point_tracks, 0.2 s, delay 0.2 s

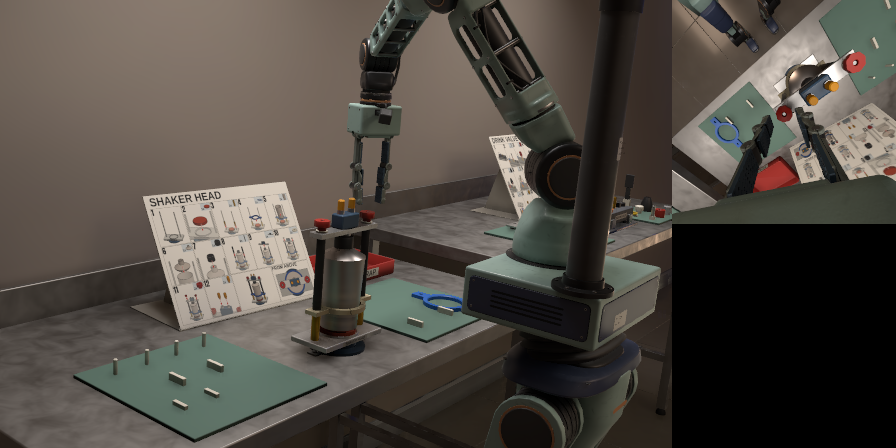R 69 -64 1705, -6 97 22, -88 5 -46, 42. Base. Camera 619, 7 -97 -22
0: (372.2, 134.2, 1.679)
1: (380.9, 191.5, 1.719)
2: (355.2, 192.4, 1.690)
base: (0.000, 0.000, 0.000)

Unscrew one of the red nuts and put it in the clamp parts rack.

0: (371.5, 148.8, 1.686)
1: (380.1, 205.5, 1.726)
2: (354.5, 206.6, 1.697)
